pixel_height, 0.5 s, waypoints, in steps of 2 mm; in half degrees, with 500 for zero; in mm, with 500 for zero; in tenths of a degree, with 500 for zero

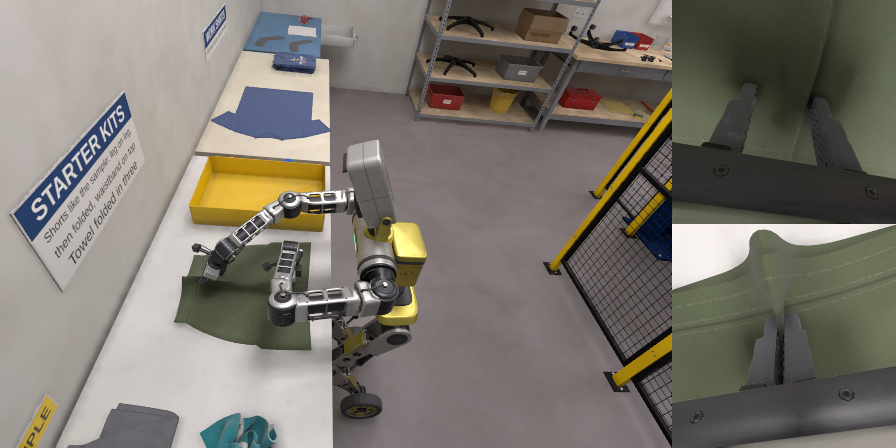R -379 1157 866, -50 87 -1, -1 1 100, 4. L -58 1186 886, 0 100 0, -2 0 100, 45. Base. Camera 2010, 7 68 73, 99 -11 0

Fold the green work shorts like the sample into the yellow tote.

R202279427500500500498 L288285410495500500500 B500500500
